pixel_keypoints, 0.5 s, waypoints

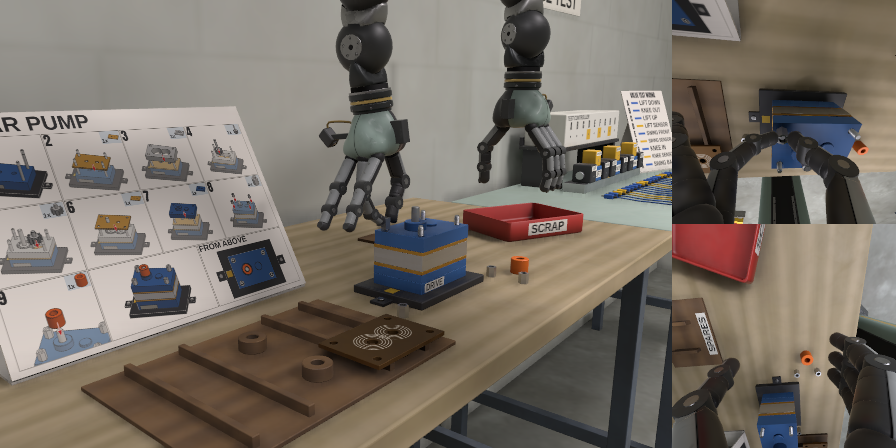R 308 -80 1032, 0 98 21, 74 14 -65, 103, tips 0 -61 145, 23 59 147, 0 59 147, -23 59 147. L 71 -15 869, 14 97 22, 67 -26 70, 9, tips 0 13 145, 23 -104 128, 0 -14 144, -23 -104 128. Base. Camera 287, -1 -98 -21

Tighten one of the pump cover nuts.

R683322500645425502715434498t500500500i500500500m500500500r500500500 L538359499556482488542485512t500494498i500500500m500508497r500500500 B500500500
